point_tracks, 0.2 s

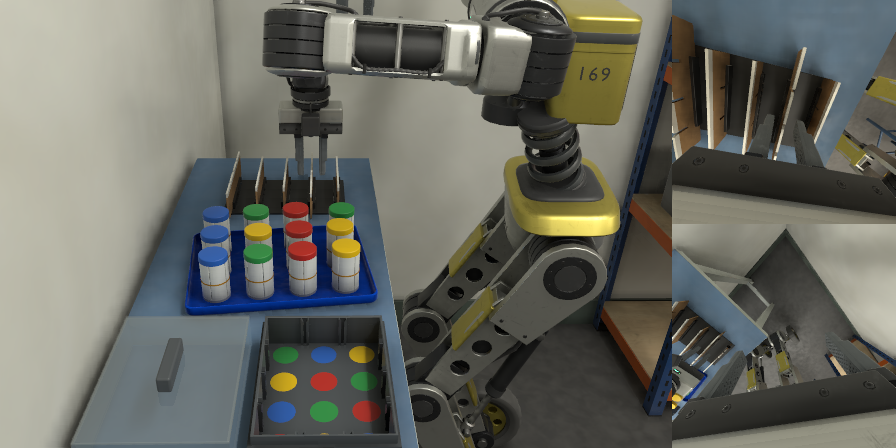R 42 -429 1323, -1 87 49, 47 -43 77, 110. L -45 -104 1161, -1 88 48, 100 -1 2, 28. Base. Camera 533, 1 -87 -48
0: (356.1, -42.6, 1.265)
1: (340.6, 24.6, 1.273)
2: (368.0, 13.7, 1.373)
10: (309.7, 103.6, 1.103)
11: (323.6, 166.4, 1.162)
12: (297.5, 166.5, 1.161)
base: (0.000, 0.000, 0.000)

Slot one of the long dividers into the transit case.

10: (309.7, 110.3, 1.108)
11: (323.5, 172.6, 1.167)
12: (297.6, 172.6, 1.166)
